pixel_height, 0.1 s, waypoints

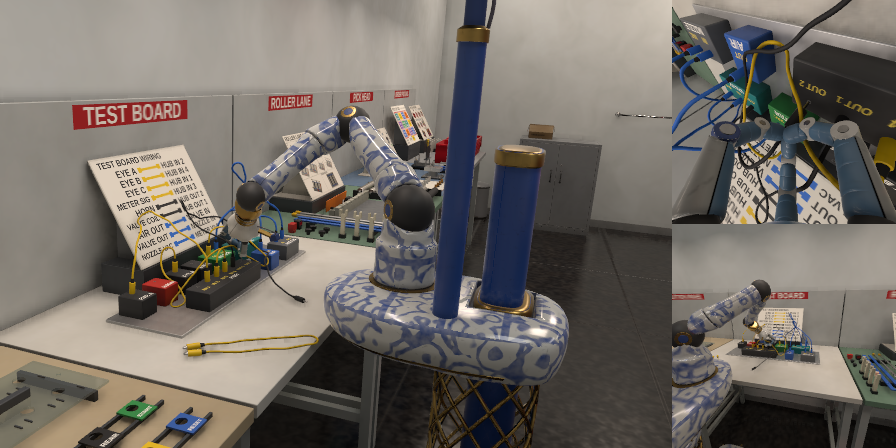R -252 487 1618, -22 71 67, -72 36 -60, 0, tips 0 -7 134, 6 4 129, -5 9 135. Base. Camera 597, 1 25 97, 100 -5 0

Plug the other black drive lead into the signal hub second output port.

R237245106499500500499t500512492i492495494m513486485 B500500500
